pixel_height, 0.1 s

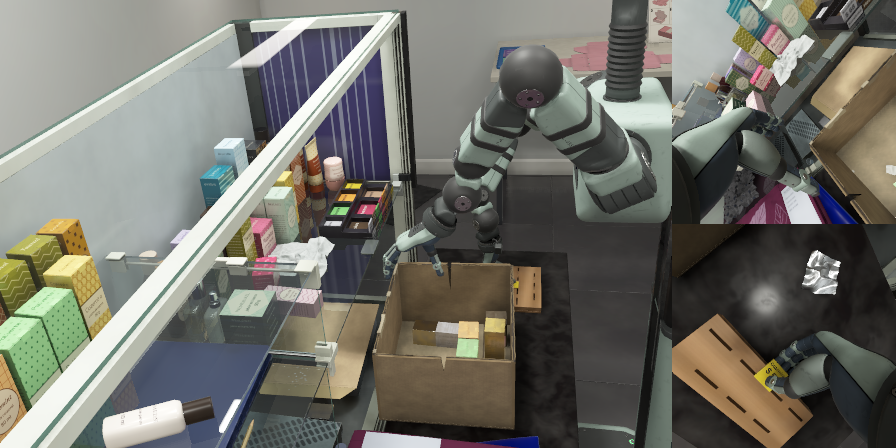R 359 1069 1582, 70 69 -17, -67 72 17, 16, tips 13 25 105, 17 54 105, 4 54 105, -10 54 103. L 76 725 1147, -1 100 0, 97 1 -24, 81, tips 13 10 103, 18 -89 104, 3 -89 105, -11 -90 102. Base. Camera 1093, -5 46 88, 99 11 0

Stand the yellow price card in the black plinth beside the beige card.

R508282023500500500490t500506500i500495500m500495500r500494500 L414270368 B500500500
